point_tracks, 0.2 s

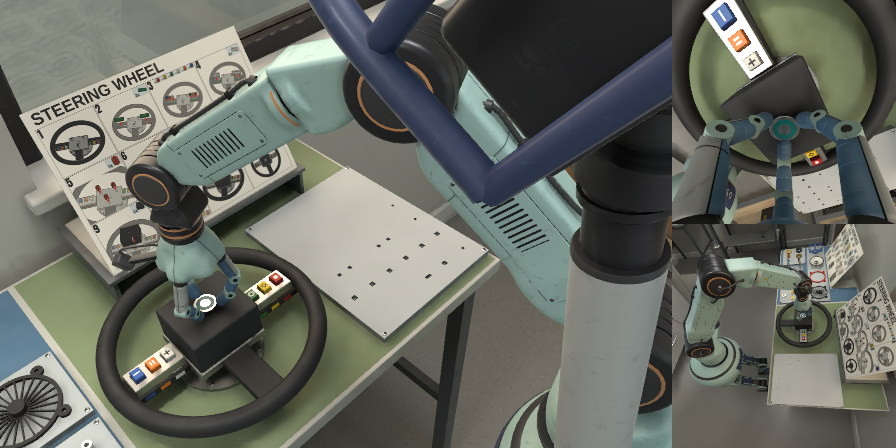R -200 118 929, 4 73 69, 28 -67 69, 31, tips 0 -23 146, 21 12 146, -21 12 146. Base. Camera 823, -5 -73 -68
0: (186.8, 245.0, 0.846)
1: (196.0, 313.4, 0.911)
2: (210.4, 288.0, 0.946)
3: (0.000, -0.023, 0.146)
4: (0.021, 0.012, 0.146)
5: (-0.021, 0.012, 0.146)
base: (0.000, 0.000, 0.000)

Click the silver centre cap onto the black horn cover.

0: (186.7, 245.0, 0.846)
1: (195.7, 314.0, 0.910)
2: (210.7, 287.4, 0.947)
3: (0.000, -0.025, 0.146)
4: (0.023, 0.013, 0.146)
5: (-0.023, 0.013, 0.146)
